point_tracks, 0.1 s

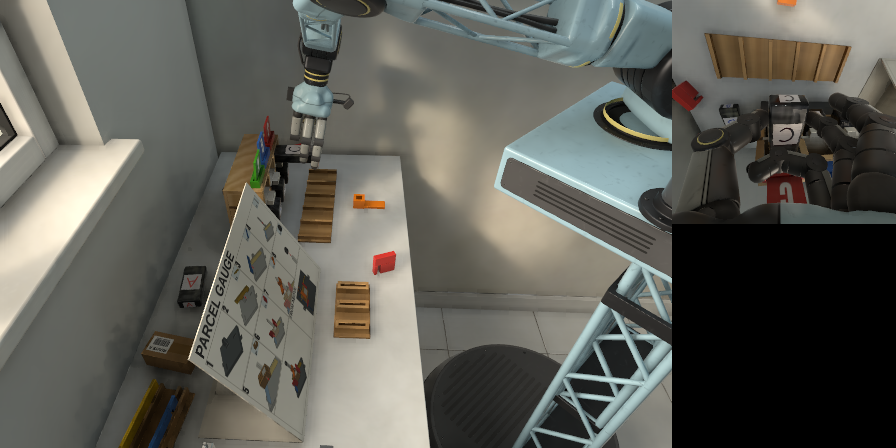R -81 -205 1211, -18 80 57, -2 57 -82, 48, tips 0 -32 176, 30 67 179, 0 40 182, -30 -25 119. Base. Camera 840, 0 -74 -67
0: (311.2, 103.0, 1.143)
1: (305.4, 140.6, 1.239)
2: (303.5, 151.8, 1.183)
3: (0.000, -0.032, 0.176)
4: (0.030, 0.067, 0.179)
5: (0.000, 0.040, 0.182)
6: (-0.030, -0.025, 0.119)
base: (0.000, 0.000, 0.000)

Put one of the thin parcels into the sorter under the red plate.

0: (305.6, 103.4, 1.145)
1: (300.0, 142.0, 1.235)
2: (298.3, 150.8, 1.191)
3: (0.000, -0.019, 0.172)
5: (0.000, 0.023, 0.179)
base: (0.000, 0.000, 0.001)
